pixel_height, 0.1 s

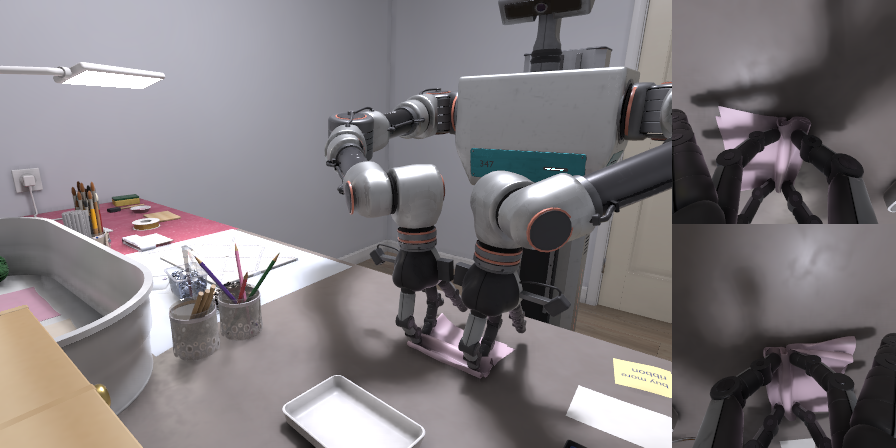R 134 354 604, 7 100 -5, 68 -1 74, 8, tips 0 -13 145, 23 103 129, 0 14 146, -23 103 129. L 207 354 538, -5 100 6, -67 1 -74, 11, tips 0 17 144, 23 -102 129, 0 -11 146, -23 -103 129. Base. Camera 373, 0 27 96, 100 1 0

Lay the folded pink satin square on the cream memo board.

R421332016501500500492t500505500i500500500m500496500r500500500 L479355016500500500493t500496500i500500500m500504500r500499500 B500500500
